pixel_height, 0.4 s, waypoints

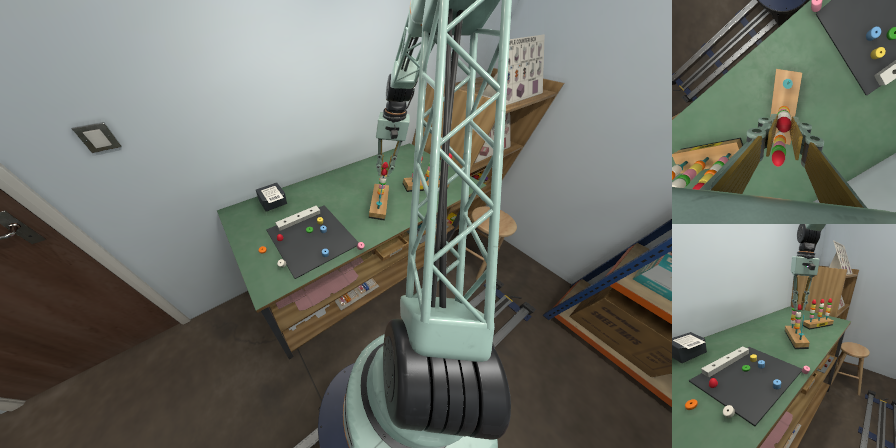R 227 578 904, 0 100 0, -98 0 22, 26. Camera 785, 0 72 69, 100 0 0

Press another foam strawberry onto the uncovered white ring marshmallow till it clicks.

R384170204500500500490
